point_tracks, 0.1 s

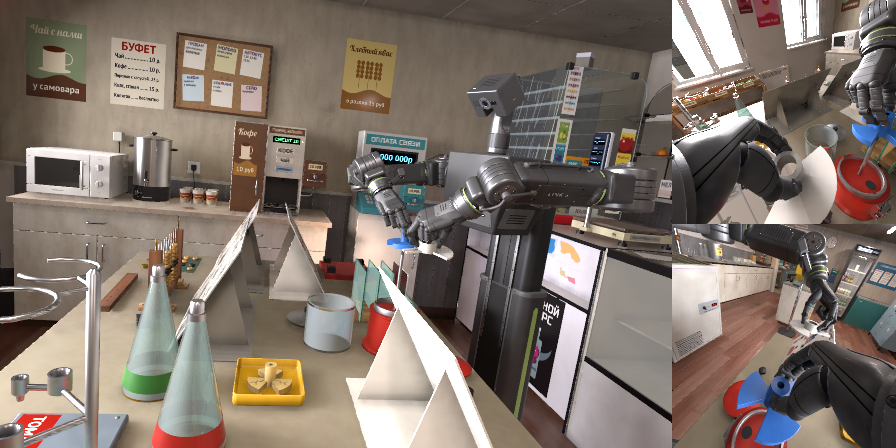R 176 19 1144, 33 92 20, 17 15 -97, 16, tips 11 24 104, 20 53 105, 6 53 105, -9 36 47, -18 35 43. L 193 38 954, -8 76 64, 99 11 0, 31, tips 11 -16 104, 19 -58 105, 6 -60 105, -8 -36 47, -19 -35 43. Base. Camera 508, 11 -98 -17
0: (389.6, 186.4, 1.120)
1: (402.0, 229.5, 1.161)
2: (406.5, 231.8, 1.126)
3: (0.011, 0.024, 0.104)
4: (0.020, 0.053, 0.105)
5: (0.006, 0.053, 0.105)
6: (-0.009, 0.036, 0.047)
7: (-0.018, 0.035, 0.043)
10: (439.0, 195.4, 0.877)
11: (438.1, 242.2, 0.953)
12: (414.2, 239.6, 0.954)
13: (0.011, -0.016, 0.104)
14: (0.019, -0.058, 0.105)
15: (0.006, -0.060, 0.105)
16: (-0.008, -0.036, 0.047)
17: (-0.019, -0.035, 0.043)
base: (0.000, 0.000, 0.000)

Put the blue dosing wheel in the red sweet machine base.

0: (390.5, 187.1, 1.121)
1: (402.7, 231.0, 1.155)
2: (405.2, 232.4, 1.134)
3: (0.013, 0.042, 0.098)
4: (0.019, 0.042, 0.102)
5: (0.005, 0.044, 0.101)
6: (-0.009, 0.036, 0.046)
10: (438.8, 195.4, 0.877)
11: (434.4, 241.7, 0.954)
12: (417.7, 239.9, 0.954)
13: (0.012, -0.031, 0.101)
14: (0.018, -0.051, 0.103)
15: (0.006, -0.051, 0.102)
17: (-0.018, -0.035, 0.043)
